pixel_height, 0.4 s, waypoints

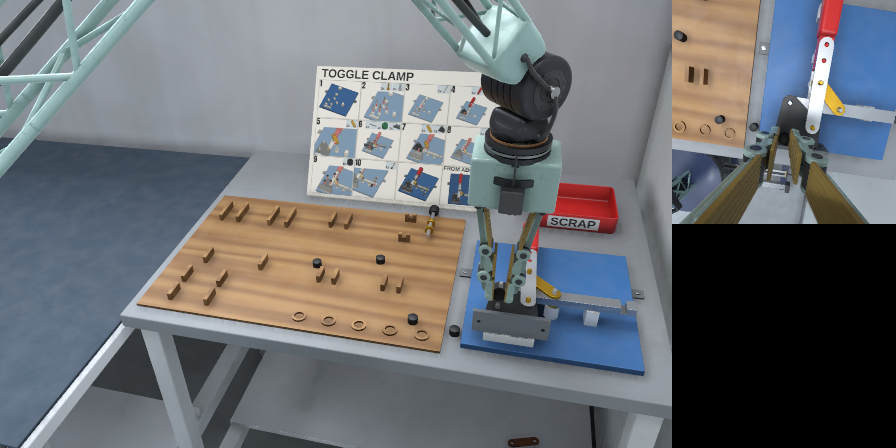R 224 641 764, -1 100 -1, 96 1 -27, 17. Base. Camera 744, -3 55 83, 100 6 0

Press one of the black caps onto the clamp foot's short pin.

R499287096501500499483 B500500500
